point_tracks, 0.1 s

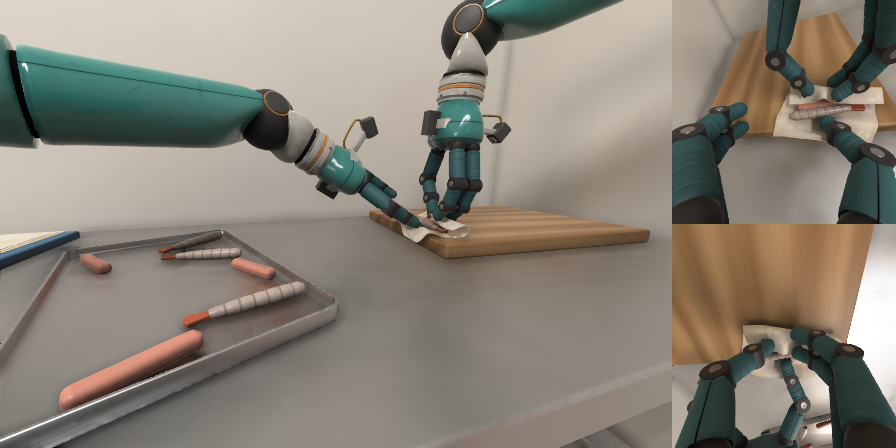R 156 -23 395, -9 97 21, 20 22 -95, 17, tips 0 -19 145, 12 15 146, -12 16 146. L 99 -27 430, 80 44 41, 21 43 -88, 80, tips 0 49 145, 12 -48 146, -12 -48 147. Base. Head -18 12. Camera 958, 0 -98 -21
0: (453.8, 123.4, 0.370)
1: (432.4, 205.8, 0.413)
2: (446.5, 210.0, 0.377)
3: (0.000, -0.019, 0.145)
4: (0.012, 0.015, 0.146)
5: (-0.012, 0.016, 0.146)
10: (337.5, 167.6, 0.381)
11: (409.9, 219.4, 0.387)
12: (384.3, 196.1, 0.474)
13: (0.000, 0.049, 0.145)
14: (0.012, -0.048, 0.146)
15: (-0.012, -0.048, 0.147)
base: (0.000, 0.000, 0.000)
head: (-0.313, 0.209)

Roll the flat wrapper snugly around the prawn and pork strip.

0: (454.8, 123.3, 0.369)
1: (433.4, 205.8, 0.413)
2: (447.1, 210.0, 0.377)
3: (0.000, -0.020, 0.145)
10: (337.8, 169.5, 0.381)
11: (410.0, 222.0, 0.387)
12: (384.1, 197.3, 0.476)
13: (0.000, 0.051, 0.145)
